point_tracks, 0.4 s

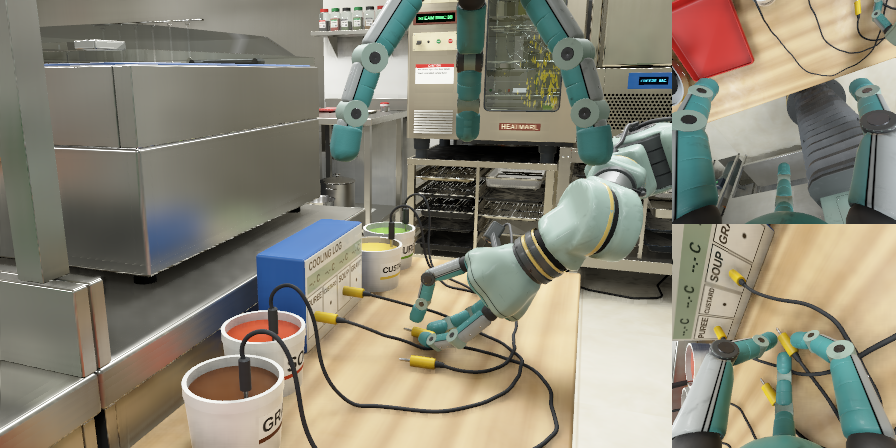R 116 127 765, -68 55 48, 59 80 -9, 18, tips 0 -17 147, 15 8 147, -14 9 147. L 85 -58 398, 1 97 24, 22 -23 95, 142, tips 0 82 147, 71 -41 147, -71 -41 147. Camera 328, -1 -97 -24
0: (506.3, 275.5, 0.708)
1: (418.9, 312.3, 0.767)
2: (437.2, 337.1, 0.764)
3: (0.000, -0.017, 0.147)
4: (0.015, 0.008, 0.147)
5: (-0.014, 0.009, 0.147)
10: (472.2, -66.6, 0.370)
11: (466.8, 123.4, 0.475)
12: (462.8, 148.0, 0.321)
13: (0.000, 0.082, 0.147)
14: (0.071, -0.041, 0.147)
15: (-0.071, -0.041, 0.147)

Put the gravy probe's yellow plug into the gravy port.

0: (505.9, 278.5, 0.706)
1: (419.1, 314.3, 0.768)
2: (437.5, 339.7, 0.763)
4: (0.015, 0.009, 0.147)
5: (-0.015, 0.010, 0.146)
10: (471.7, -66.5, 0.370)
11: (466.5, 123.5, 0.475)
12: (462.6, 148.2, 0.321)
